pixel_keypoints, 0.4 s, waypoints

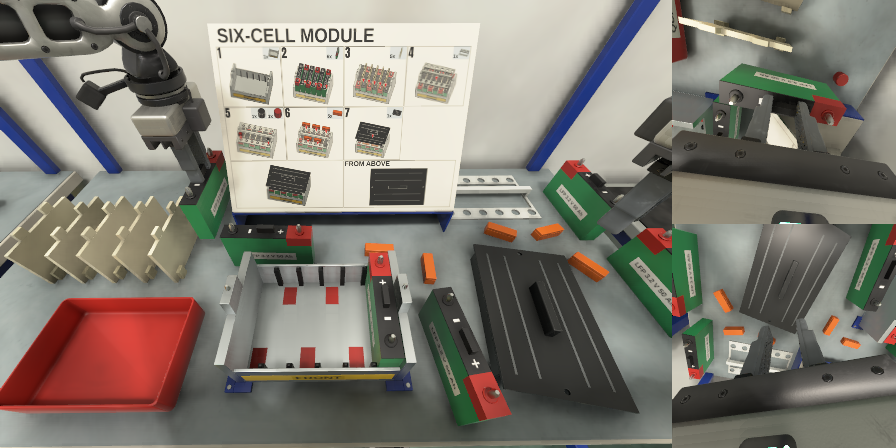R 320 -11 294, 0 66 75, -89 35 -31, 30. L -234 -95 457, 0 66 75, -2 -75 66, 28. Base. Head 0 49. Camera 430, 0 -66 -75

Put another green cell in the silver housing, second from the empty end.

R888325499 L284199234339351277333362310 B500500500
